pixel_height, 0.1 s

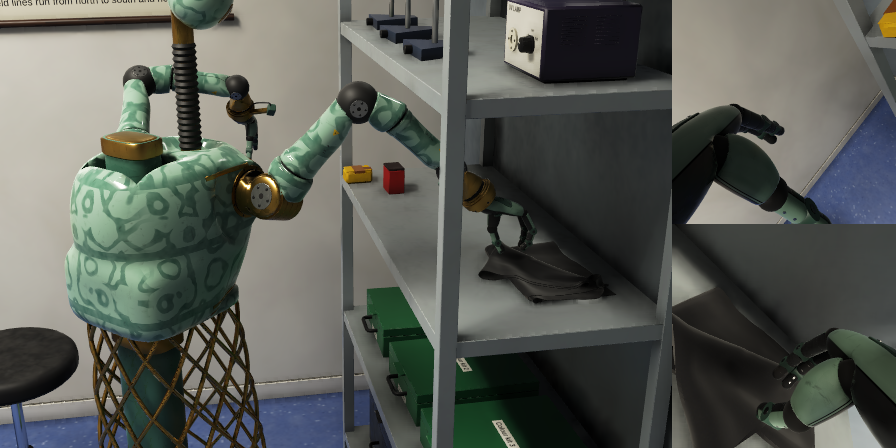R 322 598 1513, 16 99 5, 98 -16 11, 27, tips 13 20 104, 17 59 105, 3 59 105. L -213 547 2022, 0 100 0, -2 0 -100, 81, tips 13 10 103, 18 -89 104, 3 -89 105. Camera 665, 0 34 94, 100 1 0

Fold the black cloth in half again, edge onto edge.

R498243064497486511500t500500500m500500500 L250151118
